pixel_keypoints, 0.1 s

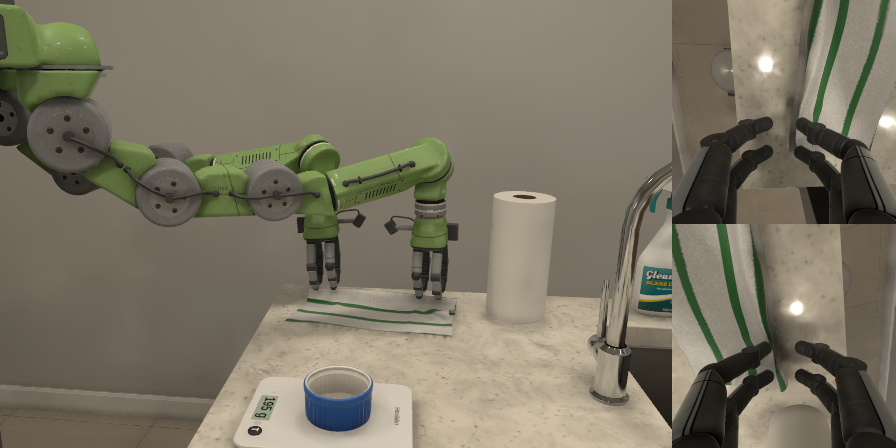R 187 128 1181, 4 97 25, 32 -25 91, 25, tips 19 -21 146, 18 20 147, -18 20 146, -18 -20 146. L -21 116 1231, 7 98 19, -13 19 -97, 24, tips 18 20 146, 18 -20 146, -18 -20 146, -18 20 146. Camera 456, 0 -97 -25

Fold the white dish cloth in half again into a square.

R590487494588583487593567501t500489500i500511500m500511500r500489500 L483470502486561495490550509t500512500i500488500m500488500r500512500
